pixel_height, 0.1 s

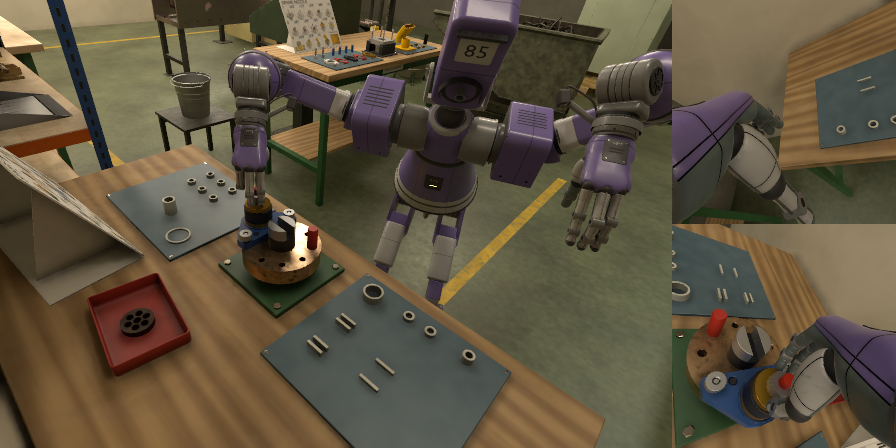R -129 451 688, 0 100 1, 5 1 -100, 34, tips 15 22 124, 24 71 125, 6 71 125, -10 41 65. L 417 347 516, 0 100 0, 34 0 94, 96, tips 15 12 123, 21 -106 124, 4 -106 125, -13 -107 122. Base. Camera 604, 5 60 80, 100 -8 0

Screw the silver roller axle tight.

R256193154500446499494t500505500i500496500m501495500r500500501 L570218256 B500500500
